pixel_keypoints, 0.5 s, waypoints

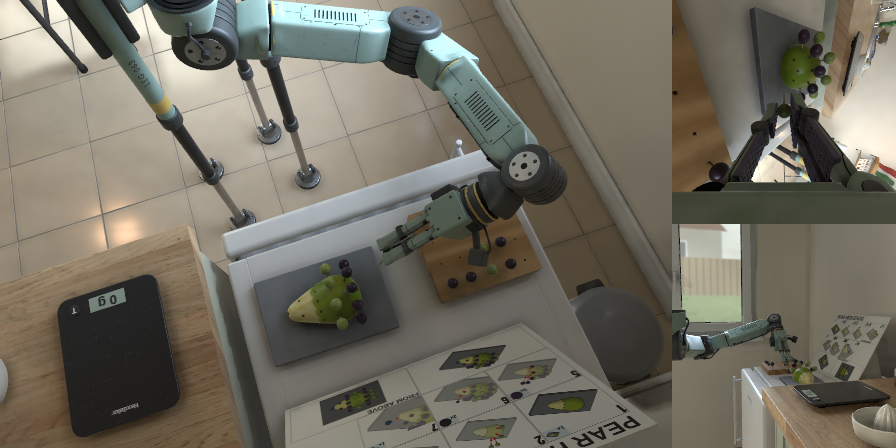R 96 42 798, -72 44 53, -63 -9 -77, 15. Base. Camera 1699, -6 -32 -94

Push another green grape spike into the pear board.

R605504530548555512537546520 B500501500
